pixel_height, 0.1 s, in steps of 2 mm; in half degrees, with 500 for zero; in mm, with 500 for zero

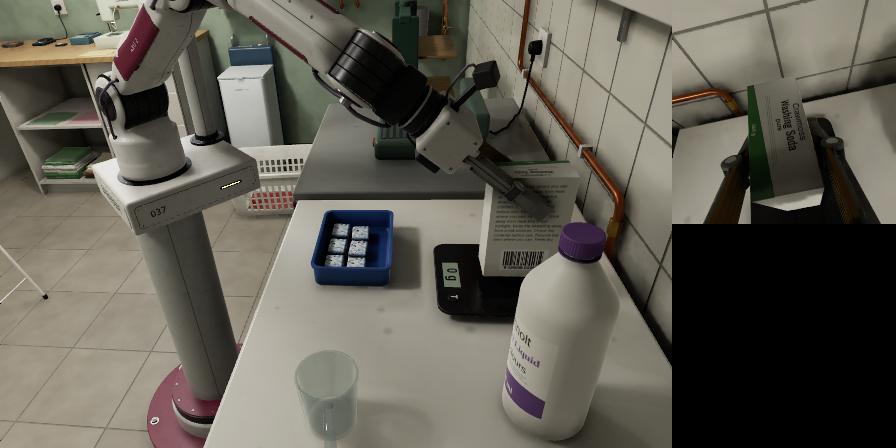R 240 330 569, 77 63 -10, -13 0 -99, 49. Camera 1338, -4 53 85, 100 7 0

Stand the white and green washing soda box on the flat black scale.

R536204495500500499490
